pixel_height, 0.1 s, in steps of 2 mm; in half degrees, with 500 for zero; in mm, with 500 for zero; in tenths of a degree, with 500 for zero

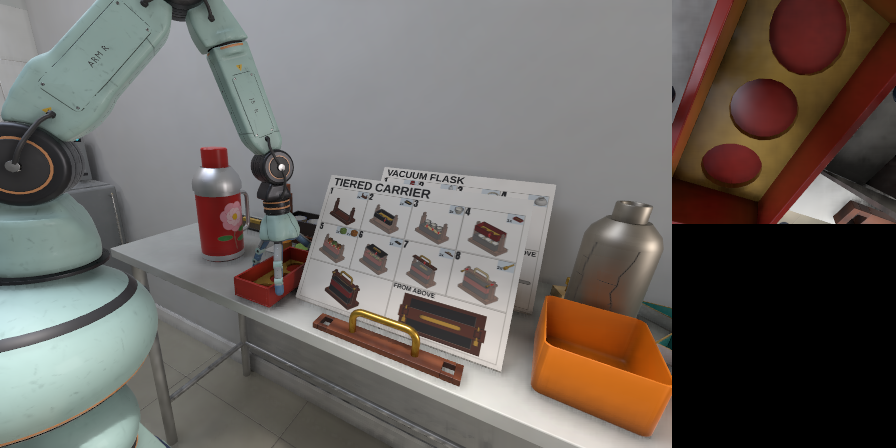R -111 347 654, 10 99 -5, 88 -11 -47, 142, tips 0 -90 142, 78 45 142, -79 45 142. Base. Camera 1238, 1 32 95, 100 -3 0

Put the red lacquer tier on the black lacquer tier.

R284272446t500514504i491495505m510494505 B500500500
